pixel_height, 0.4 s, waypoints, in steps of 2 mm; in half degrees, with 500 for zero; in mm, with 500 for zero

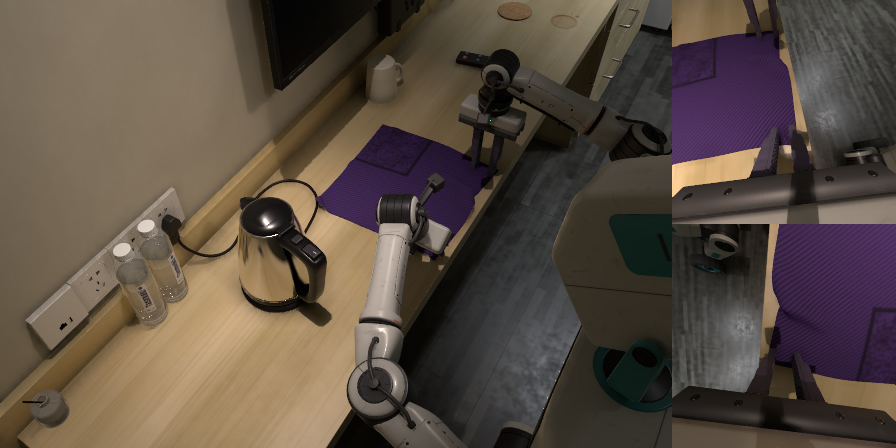R 281 974 1018, 0 100 0, -82 0 57, 30. L 138 970 793, 29 85 43, 82 1 -57, 19. Camera 1739, -4 75 66, 100 5 0

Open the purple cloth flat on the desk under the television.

R480166380500498499480 L427244382499498500489
